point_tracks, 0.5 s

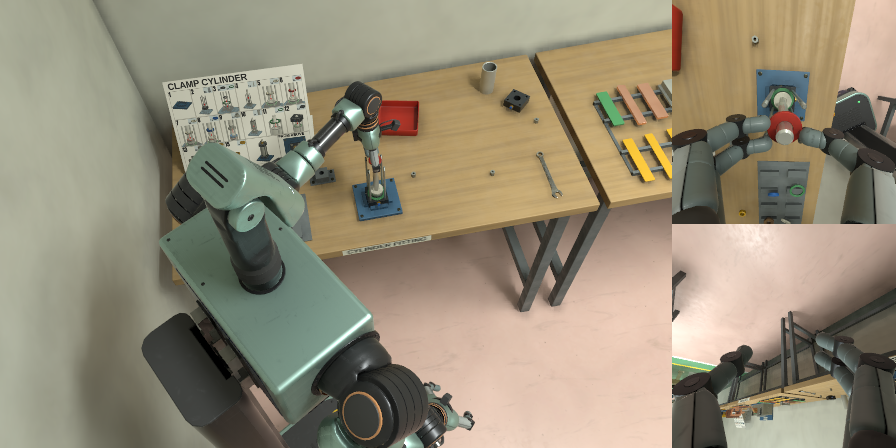R 259 408 1348, 40 10 91, -79 -47 39, 70, tips 0 -44 145, 12 43 147, -12 43 147. L 103 -173 1628, 16 54 82, 15 81 -56, 27, tips 0 24 130, 12 -21 131, -12 -19 130. Base. Camera 2317, -9 -54 -84
0: (436.1, 413.3, 1.239)
1: (466.3, 414.8, 1.331)
2: (432.2, 391.3, 1.366)
3: (0.000, -0.044, 0.145)
4: (0.012, 0.043, 0.147)
5: (-0.012, 0.043, 0.147)
10: (367.6, 130.2, 1.529)
11: (374.4, 166.2, 1.614)
12: (371.3, 153.2, 1.641)
13: (0.000, 0.024, 0.130)
14: (0.012, -0.021, 0.131)
15: (-0.012, -0.019, 0.130)
base: (0.000, 0.000, 0.000)

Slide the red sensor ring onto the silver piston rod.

0: (436.2, 413.3, 1.239)
1: (466.4, 414.8, 1.331)
2: (432.3, 391.3, 1.366)
3: (0.000, -0.043, 0.145)
10: (367.6, 130.2, 1.529)
11: (374.6, 167.3, 1.612)
12: (371.0, 152.1, 1.643)
13: (0.000, 0.029, 0.130)
14: (0.012, -0.026, 0.131)
15: (-0.012, -0.024, 0.130)
